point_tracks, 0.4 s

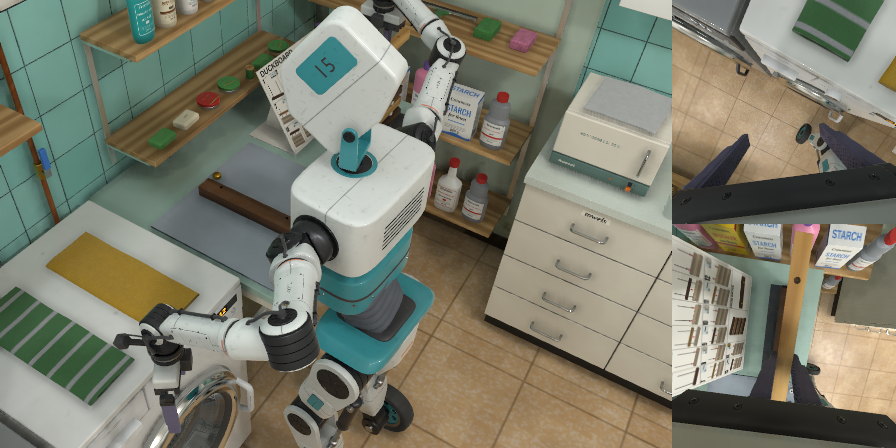R 131 -510 2109, -4 70 71, 85 39 -34, 24. L -338 370 1459, -4 71 70, -9 -70 71, 128. Base. Camera 2254, 5 -71 -71
0: (381.2, 21.2, 2.024)
1: (371.5, 54.6, 2.116)
2: (384.1, 59.1, 2.101)
10: (169.0, 365.2, 1.375)
11: (178.5, 367.5, 1.511)
12: (173.4, 429.0, 1.407)
base: (0.000, 0.000, 0.000)

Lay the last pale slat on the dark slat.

0: (381.1, 22.9, 2.027)
1: (374.8, 57.3, 2.116)
2: (380.5, 59.4, 2.109)
10: (169.0, 365.4, 1.375)
11: (178.5, 367.6, 1.511)
12: (173.4, 429.1, 1.407)
